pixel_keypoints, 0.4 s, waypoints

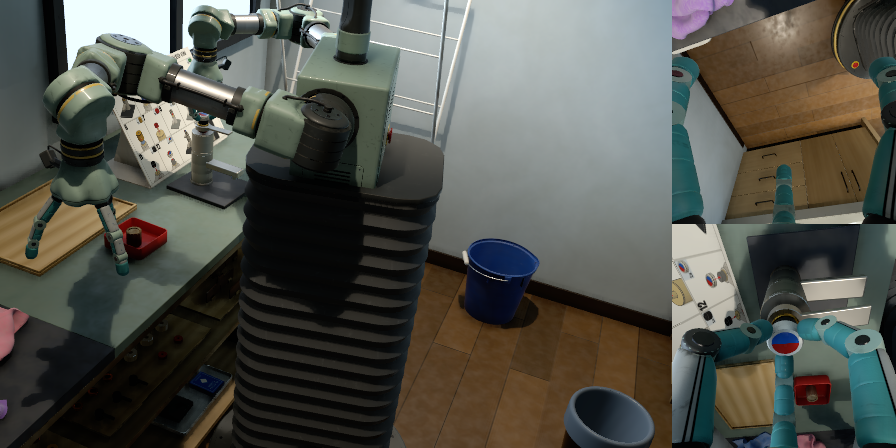R -351 -292 1978, -12 86 50, 47 49 -73, 26, tips 0 -20 145, 18 11 146, -19 12 146. L -384 33 1160, -11 86 50, 15 -48 86, 142, tips 0 82 147, 71 -41 147, -71 -41 147. Base. Camera 1786, 11 -86 -50

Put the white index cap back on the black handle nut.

R369275502365336500369343505t500518491i474486484m527486484 L249427500275493500230572500 B500500499
